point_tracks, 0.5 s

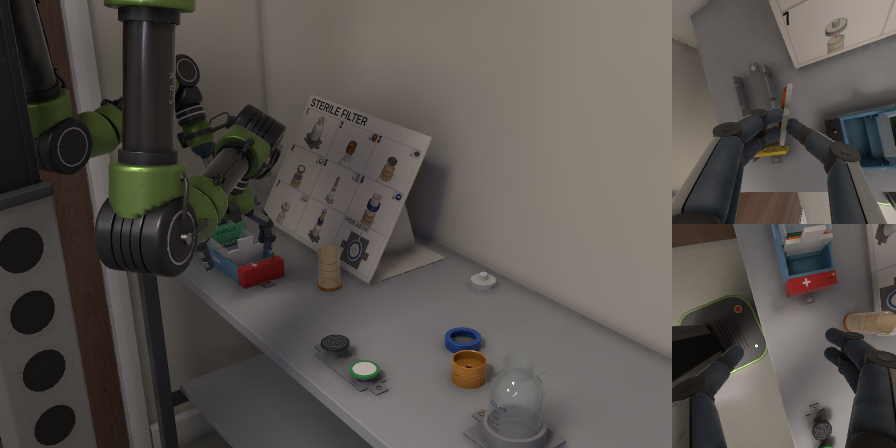R -174 47 1453, 7 74 67, 88 -36 31, 90, tips 0 -54 145, 12 53 147, -12 53 147. L -260 -107 1810, 23 68 70, 25 65 -72, 1, tips 0 10 145, 12 -8 147, -12 -9 146. Base. Camera 1532, -3 -92 -39
0: (225.1, 197.6, 1.373)
1: (207.1, 261.5, 1.436)
2: (264.4, 238.3, 1.469)
3: (0.000, -0.054, 0.145)
4: (0.012, 0.053, 0.147)
5: (-0.012, 0.053, 0.147)
10: (197.1, 132.6, 1.727)
11: (217.0, 176.9, 1.803)
12: (215.6, 171.1, 1.818)
13: (0.000, 0.010, 0.145)
14: (0.012, -0.008, 0.147)
15: (-0.012, -0.009, 0.146)
base: (0.000, 0.000, 0.000)

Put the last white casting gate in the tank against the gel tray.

0: (225.3, 197.6, 1.373)
1: (206.9, 261.6, 1.436)
2: (264.8, 238.2, 1.470)
3: (0.000, -0.055, 0.145)
10: (189.3, 141.5, 1.693)
11: (213.0, 183.2, 1.773)
12: (218.8, 176.6, 1.780)
13: (0.000, -0.002, 0.139)
14: (0.012, 0.002, 0.142)
15: (-0.012, 0.000, 0.142)
base: (0.000, 0.000, 0.001)
